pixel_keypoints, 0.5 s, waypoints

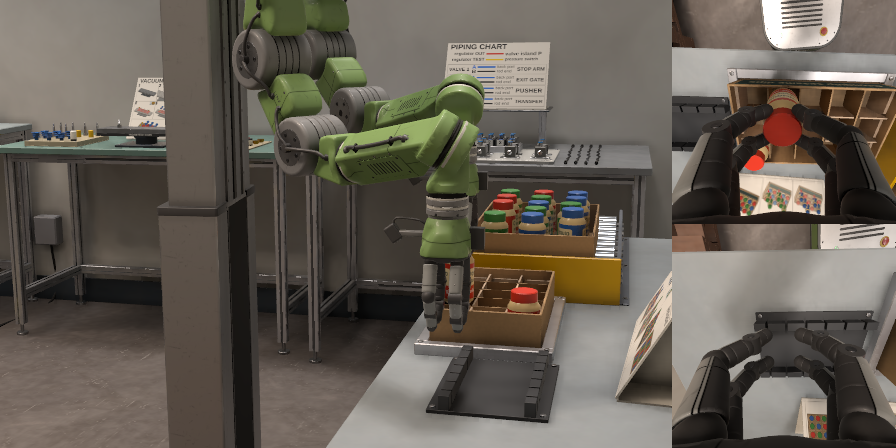R 159 135 1485, 2 98 18, 26 -18 95, 24, tips 19 -20 146, 18 20 146, -18 20 146, -18 -20 147. L 212 41 1789, 1 98 18, 26 -18 95, 19, tips 20 15 145, 18 -20 146, -18 -22 146, -18 18 145. Base. Camera 474, -1 -98 -19

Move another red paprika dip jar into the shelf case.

R609517500607645498612632501t500500500i500500500m500500500r500500499 L620472504621571501619575509t499481491i501532484m501531485r501467483 B500500500
